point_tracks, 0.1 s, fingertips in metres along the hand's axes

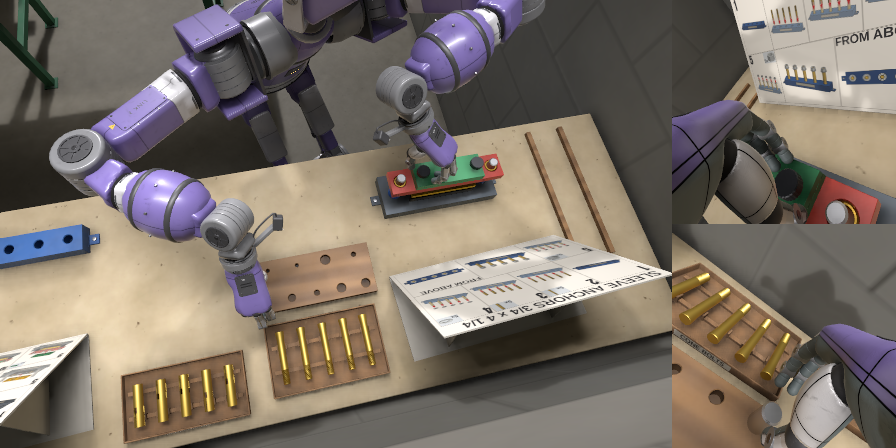R -149 155 825, -5 31 95, 24 93 -29, 41, tips 15 19 124, 24 75 125, 6 75 125, -10 40 66. L 191 -114 867, -5 31 95, -90 -42 9, 42, tips 15 -18 124, 24 -75 125, 6 -75 126, -10 -40 66. Base. Camera 920, 4 -31 -95
0: (254.1, 289.5, 0.711)
1: (259.8, 284.0, 0.834)
2: (265.5, 313.3, 0.816)
3 thumb: (0.015, 0.019, 0.124)
4 index: (0.024, 0.075, 0.125)
5 middle: (0.006, 0.075, 0.125)
6 ring: (-0.010, 0.040, 0.066)
10: (440.2, 141.9, 0.753)
11: (410.3, 164.2, 0.869)
12: (437.0, 175.8, 0.864)
13 thumb: (0.015, -0.018, 0.124)
14 index: (0.024, -0.075, 0.125)
15 middle: (0.006, -0.075, 0.126)
16 ring: (-0.010, -0.040, 0.066)
base: (0.000, 0.000, 0.000)

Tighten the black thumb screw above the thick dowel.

0: (254.0, 289.4, 0.712)
1: (259.7, 283.8, 0.834)
2: (265.4, 313.3, 0.816)
6 ring: (-0.010, 0.040, 0.065)
10: (440.0, 142.2, 0.753)
11: (409.4, 169.4, 0.866)
12: (437.9, 170.5, 0.868)
16 ring: (-0.010, -0.040, 0.065)
